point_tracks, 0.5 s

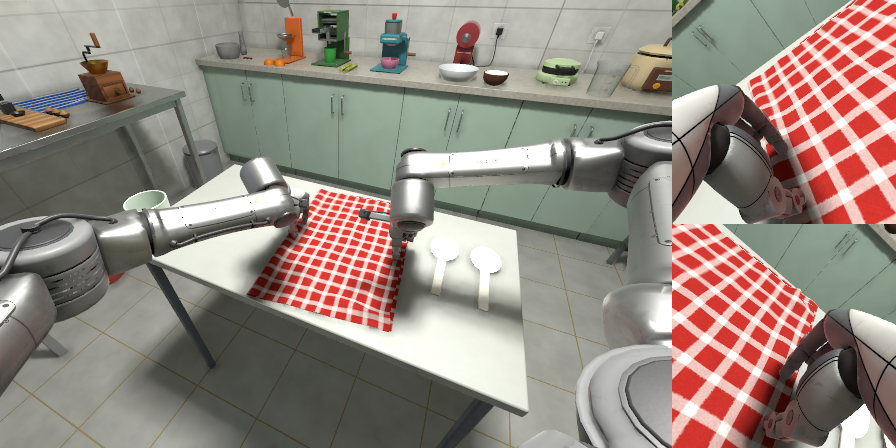R 154 59 730, 0 78 63, 32 -60 74, 25, tips 14 22 134, 16 79 135, 7 47 80, -11 43 71. L -99 7 793, 0 77 63, -31 60 -73, 25, tips 14 -22 134, 17 -80 135, 7 -48 80, -11 -44 72. Head -21 39. Camera 534, 0 -77 -63
0: (403.3, 207.8, 0.654)
1: (394.5, 252.1, 0.713)
2: (397.4, 240.5, 0.746)
3: (0.014, 0.022, 0.134)
4: (0.016, 0.079, 0.135)
5: (0.007, 0.047, 0.080)
6: (-0.011, 0.043, 0.071)
10: (295.1, 188.5, 0.717)
11: (295.5, 230.7, 0.776)
12: (302.2, 220.6, 0.810)
13: (0.014, -0.022, 0.134)
14: (0.017, -0.080, 0.135)
15: (0.007, -0.048, 0.080)
16: (-0.011, -0.044, 0.072)
head: (-0.372, 0.681)

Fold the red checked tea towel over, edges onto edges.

0: (402.5, 212.6, 0.662)
1: (393.9, 256.0, 0.721)
2: (396.8, 244.3, 0.754)
3: (0.013, 0.023, 0.134)
6: (-0.011, 0.043, 0.072)
10: (295.9, 193.3, 0.725)
11: (296.2, 234.6, 0.785)
12: (302.7, 224.6, 0.818)
13: (0.014, -0.023, 0.134)
14: (0.016, -0.079, 0.135)
